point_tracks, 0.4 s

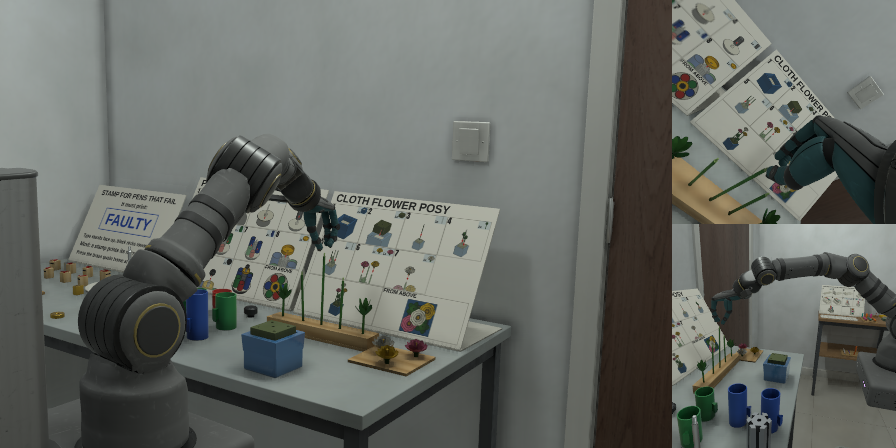R -24 36 1553, 12 93 34, 59 -34 73, 10, tips 13 24 104, 13 48 106, 4 45 105. Base. Camera 491, 2 -99 -16
0: (315.2, 184.1, 1.513)
1: (318.6, 244.0, 1.542)
2: (327.7, 238.6, 1.564)
3: (0.013, 0.024, 0.104)
4: (0.013, 0.048, 0.106)
5: (0.004, 0.045, 0.105)
base: (0.000, 0.000, 0.000)

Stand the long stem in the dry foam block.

0: (314.5, 196.9, 1.518)
1: (317.9, 256.4, 1.547)
2: (327.1, 250.8, 1.569)
4: (0.014, 0.048, 0.105)
5: (0.004, 0.046, 0.105)
